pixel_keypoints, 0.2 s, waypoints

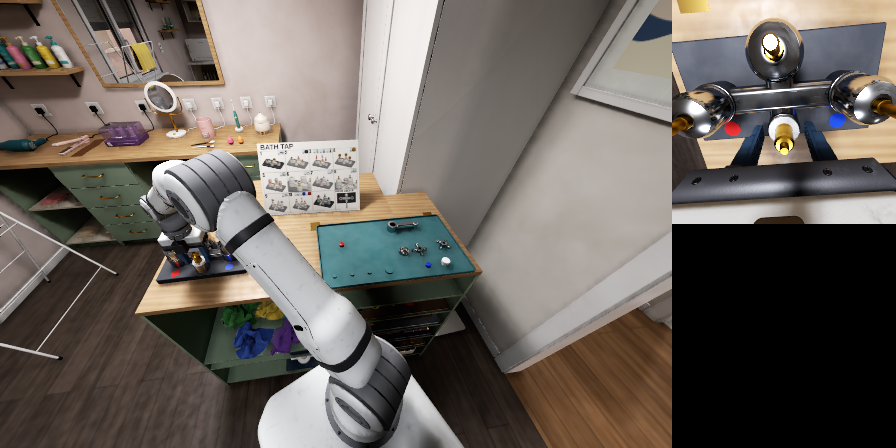R -448 114 741, 1 74 67, 99 -11 11, 53. Base. Head -31 43. Camera 657, 0 -74 -68

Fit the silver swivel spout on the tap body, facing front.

R344508493 B500500500 E501500
